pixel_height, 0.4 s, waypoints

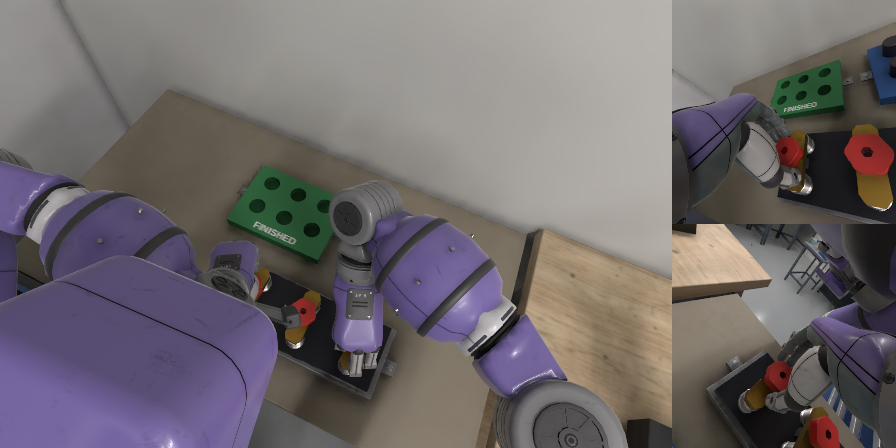R 76 609 143, 0 100 0, -3 0 -100, 49, tips 16 14 125, 25 78 126, 6 78 126, -10 42 59. L -96 609 221, 0 100 0, 11 0 -99, 49, tips 16 -15 124, 24 -79 126, 7 -79 126, -10 -42 59. Camera 709, 6 87 48, 100 -7 0

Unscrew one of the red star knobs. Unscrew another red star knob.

R358337100500572500502t499499500i500503500m500502500r500499507 L248284100500572500503t499502500i499499500m500498500r500501507
